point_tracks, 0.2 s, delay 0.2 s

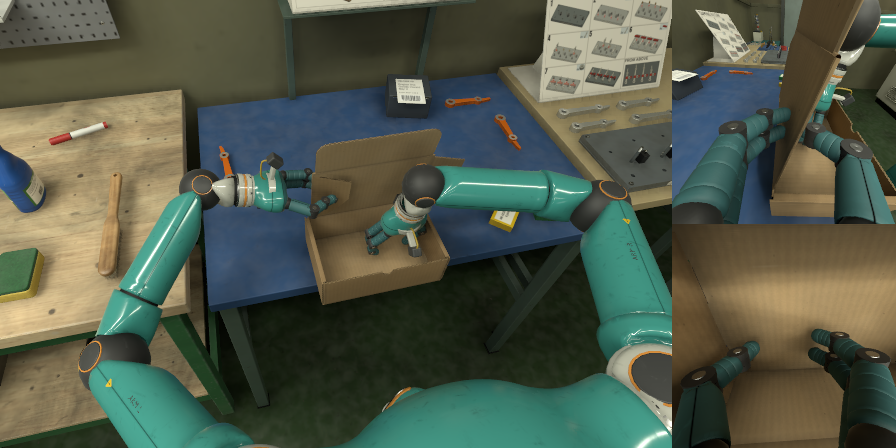R 120 40 918, -12 45 89, -96 17 -21, 56, tips 0 -36 145, 12 38 146, -12 35 146. L -15 -61 814, 93 -1 36, 24 77 -60, 3, tips 0 18 143, 12 0 143, -12 -4 145. Base. Camera 1608, 3 -63 -78
0: (404.5, 216.1, 0.811)
1: (406.1, 238.6, 0.926)
2: (373.6, 244.7, 0.910)
3: (0.000, -0.036, 0.145)
4: (0.012, 0.038, 0.146)
5: (-0.012, 0.035, 0.146)
10: (265.6, 190.0, 0.771)
11: (328.7, 195.5, 0.807)
12: (325.9, 186.8, 0.821)
13: (0.000, 0.018, 0.143)
14: (0.012, 0.000, 0.143)
15: (-0.012, -0.004, 0.145)
base: (0.000, 0.000, 0.000)

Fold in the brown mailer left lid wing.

0: (404.3, 219.8, 0.822)
1: (408.9, 241.6, 0.937)
2: (371.0, 248.6, 0.919)
3: (0.000, -0.042, 0.146)
4: (0.012, 0.051, 0.148)
10: (264.9, 191.0, 0.769)
11: (328.0, 195.9, 0.806)
12: (325.6, 188.4, 0.818)
13: (0.000, 0.019, 0.143)
14: (0.012, -0.001, 0.144)
15: (-0.012, -0.005, 0.145)
